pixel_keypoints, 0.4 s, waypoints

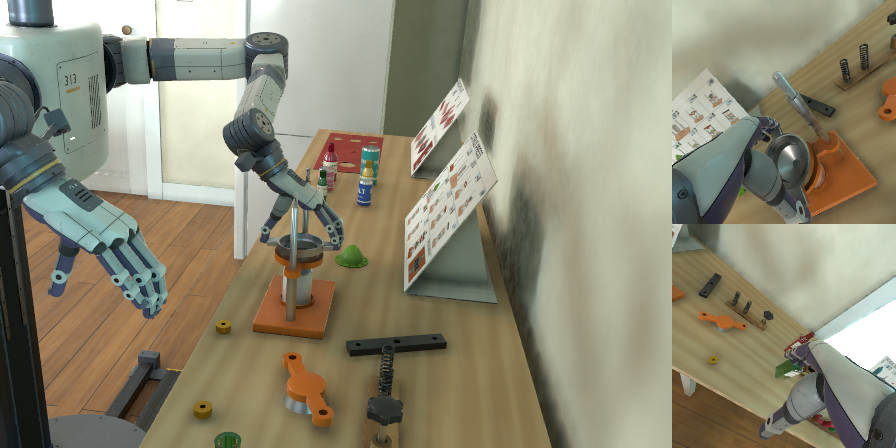R -259 78 733, -7 92 38, 99 10 -7, 96, tips 15 -12 123, 21 106 124, 4 106 125, -13 107 122, -28 104 102. L -67 35 1207, -7 94 34, -99 -10 8, 96, tips 16 19 119, 21 -117 118, 3 -117 121, -12 -108 121, -28 -104 102. Base. Camera 636, 7 -92 -38

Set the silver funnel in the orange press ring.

R264453500 L466441503433529502494538502t500487503i500513505m500509502r500500500l500498500 B500500500
